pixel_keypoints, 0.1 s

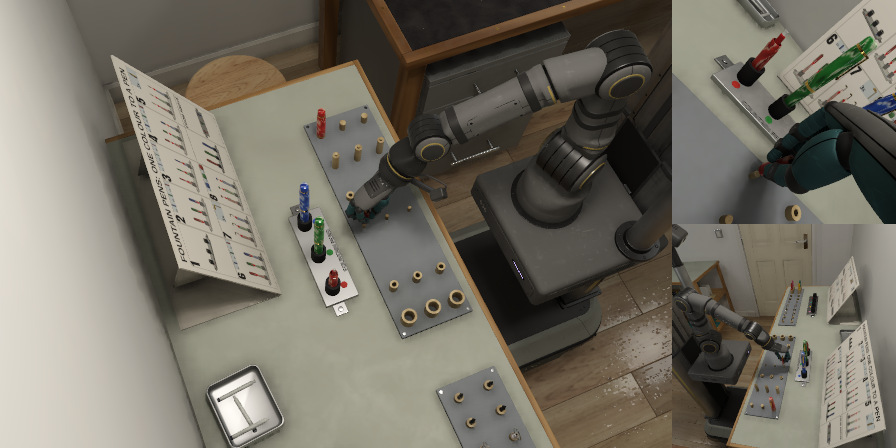R 58 -14 1377, -3 43 90, -91 36 -20, 3, tips 13 30 104, 17 44 105, 3 48 105. Base. Camera 2148, 3 -43 -90

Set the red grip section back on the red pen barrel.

R535441476533484478525491478t501510496i500494498m500496498 B500500500
